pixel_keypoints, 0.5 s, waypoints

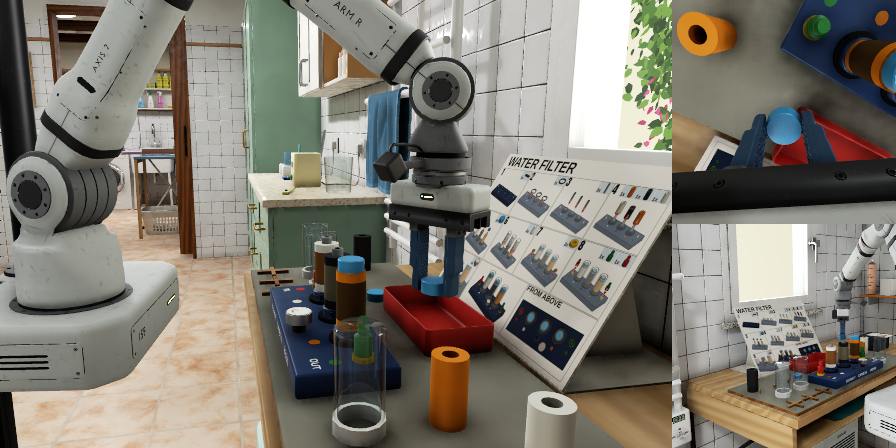R 120 71 625, -1 98 18, -73 -13 68, 33. Base. Camera 309, 0 -98 -18

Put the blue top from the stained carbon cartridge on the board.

R623562496634715499604698490 B500500500
